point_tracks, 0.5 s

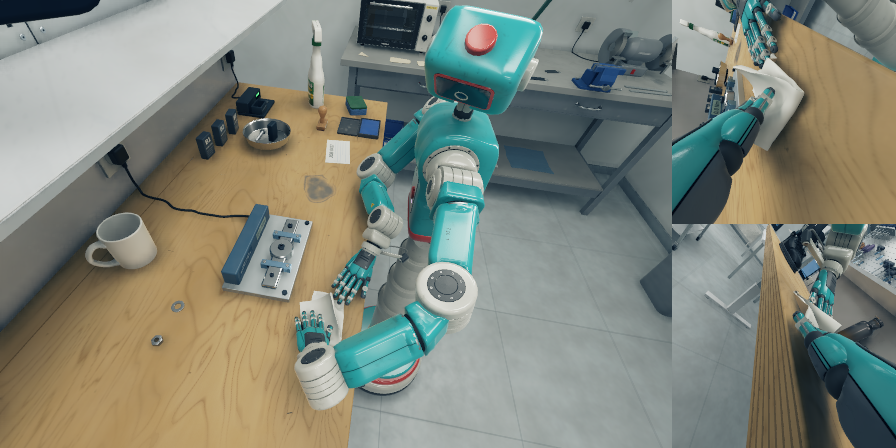R 45 147 686, -23 83 51, -49 35 -80, 20, tips 37 69 49, 17 95 64, 3 102 67, -12 97 63, -27 81 56. L -45 236 569, -25 64 73, 0 75 -66, 20, tips 37 -69 49, 20 -95 63, 5 -102 67, -12 -97 63, -26 -81 56. Camera 1550, 6 -68 -73
0: (370.7, 246.4, 0.625)
1: (358.9, 284.5, 0.702)
2: (351.0, 293.9, 0.671)
3: (0.037, 0.069, 0.049)
4: (0.017, 0.095, 0.064)
5: (0.003, 0.102, 0.067)
6: (-0.012, 0.097, 0.063)
7: (-0.027, 0.081, 0.056)
10: (325.7, 325.1, 0.482)
11: (309.9, 362.6, 0.556)
12: (311.2, 340.4, 0.583)
13: (0.037, -0.069, 0.049)
14: (0.020, -0.095, 0.063)
15: (0.005, -0.102, 0.067)
16: (-0.012, -0.097, 0.063)
17: (-0.026, -0.081, 0.056)

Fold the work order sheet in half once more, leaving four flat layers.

0: (370.2, 247.6, 0.626)
1: (357.5, 286.8, 0.699)
2: (352.6, 292.6, 0.679)
3: (0.037, 0.069, 0.050)
4: (0.017, 0.095, 0.063)
5: (0.006, 0.088, 0.079)
6: (-0.012, 0.097, 0.064)
10: (321.3, 327.3, 0.483)
11: (306.5, 360.4, 0.561)
12: (307.6, 346.9, 0.577)
13: (0.036, -0.069, 0.049)
14: (0.019, -0.091, 0.067)
15: (-0.001, -0.093, 0.075)
16: (-0.012, -0.098, 0.063)
